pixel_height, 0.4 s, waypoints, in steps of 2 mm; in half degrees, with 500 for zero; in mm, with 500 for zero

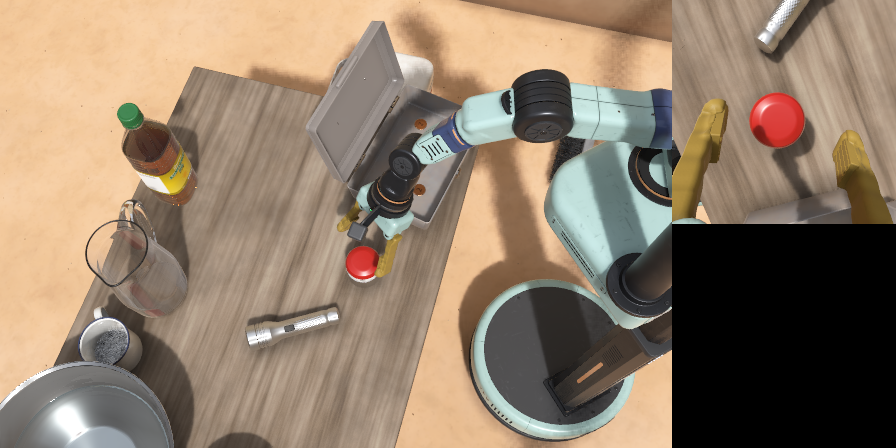R -38 1087 420, -34 91 -25, -60 0 80, 88. Camera 2081, -7 92 39, 100 8 0

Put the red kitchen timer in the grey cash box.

R365260465
